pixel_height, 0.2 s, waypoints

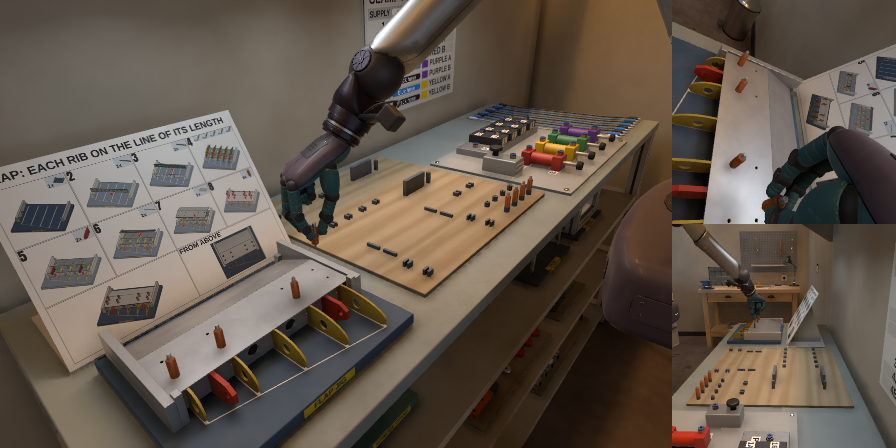R -51 302 582, 0 100 0, -94 0 -34, 3, tips 16 37 125, 24 57 125, 6 53 125, -10 41 59, -21 40 54. Base. Camera 444, -3 46 89, 100 7 0

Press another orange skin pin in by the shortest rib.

R276247139500484500498t500504499i499495498m501499499r500500500l500500500 B500500500
